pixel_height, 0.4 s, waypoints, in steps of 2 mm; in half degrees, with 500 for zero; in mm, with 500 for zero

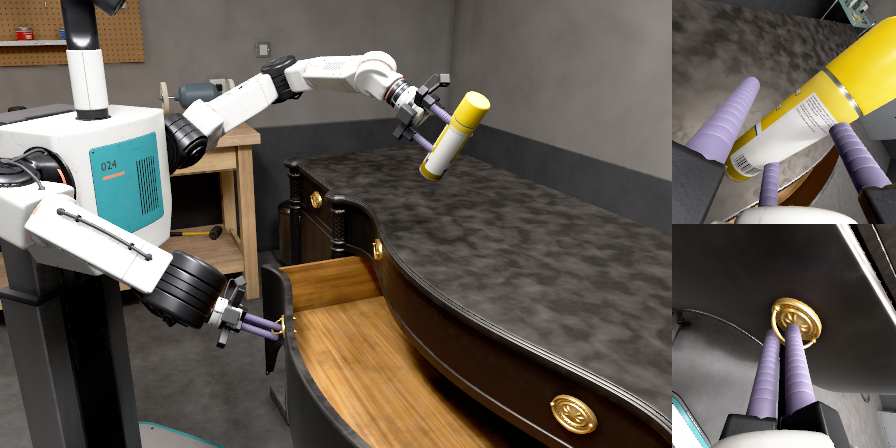R -143 719 1202, 90 42 8, 42 -91 4, 10. L 263 276 1253, 71 53 -45, -1 -64 -77, 80. Camera 1476, 0 35 94, 100 0 0

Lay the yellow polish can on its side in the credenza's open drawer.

R255337377500501501490 L433150600514509515491
